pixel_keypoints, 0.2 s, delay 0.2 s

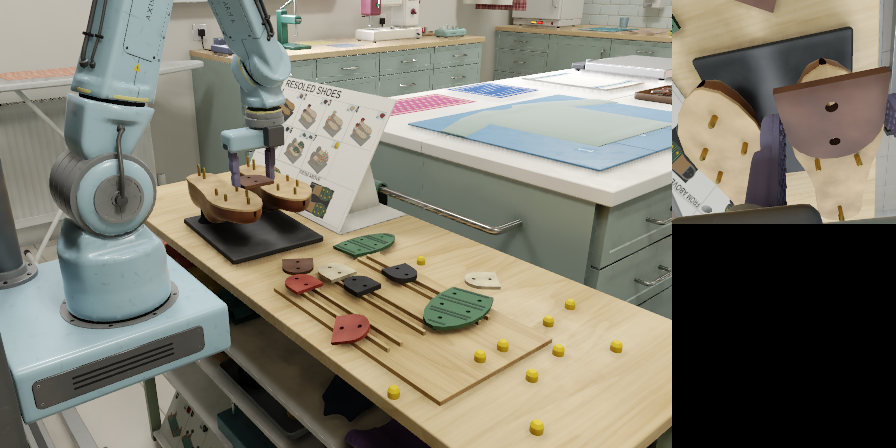R -126 -92 1126, 1 93 37, -83 22 -52, 57. Base. Camera 1258, -1 -93 -37

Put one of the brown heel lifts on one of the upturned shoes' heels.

R402303560422392554391400561 B500500500
